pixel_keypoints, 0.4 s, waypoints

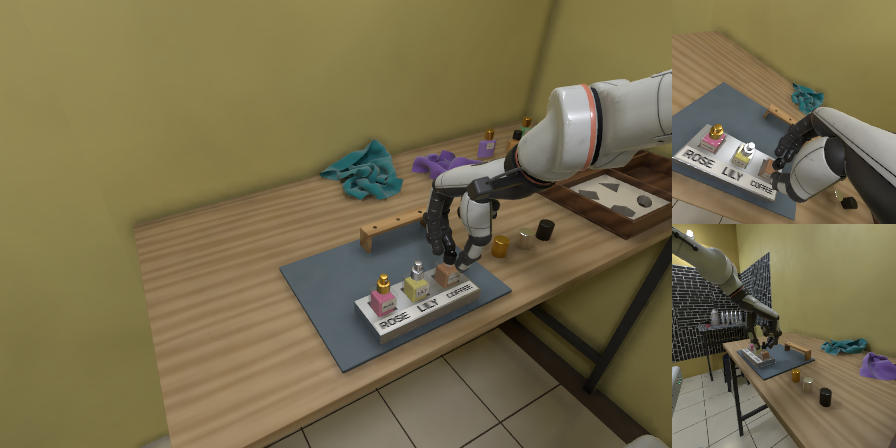R 193 46 649, 2 82 57, -38 -53 76, 28, tips 21 42 177, 33 91 178, 9 91 178, -14 57 94, -30 56 84. Camera 513, -3 -82 -58

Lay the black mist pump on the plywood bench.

R627446498617553500613529498t500500500i500501500m500501500r500500500l500500500
